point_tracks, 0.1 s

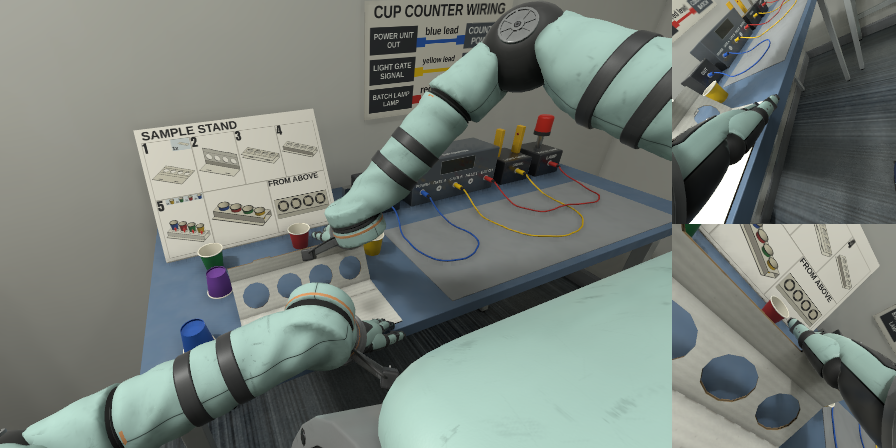R 5 72 665, 7 77 63, -24 -60 76, 24, tips 48 87 63, 22 117 86, 3 129 86. L 54 222 498, 13 89 43, -40 45 -80, 25, tips 46 -87 62, 22 -120 81, 4 -129 86. Base. Camera 444, -4 -86 -51
0: (333.3, 211.3, 0.589)
1: (340.2, 266.3, 0.648)
2: (334.9, 251.5, 0.682)
3: (0.048, 0.087, 0.063)
4: (0.022, 0.117, 0.086)
5: (0.003, 0.129, 0.086)
10: (363.3, 308.6, 0.446)
11: (365.8, 382.8, 0.480)
12: (375.2, 359.0, 0.516)
13: (0.046, -0.087, 0.062)
14: (0.022, -0.120, 0.081)
15: (0.004, -0.129, 0.086)
base: (0.000, 0.000, 0.000)

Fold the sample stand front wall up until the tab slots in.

0: (333.4, 213.6, 0.590)
1: (340.6, 268.2, 0.649)
2: (335.2, 252.9, 0.683)
3: (0.047, 0.087, 0.063)
4: (0.022, 0.120, 0.081)
10: (363.4, 309.8, 0.452)
11: (366.9, 381.2, 0.488)
12: (373.1, 365.8, 0.512)
13: (0.047, -0.088, 0.063)
15: (0.001, -0.117, 0.098)
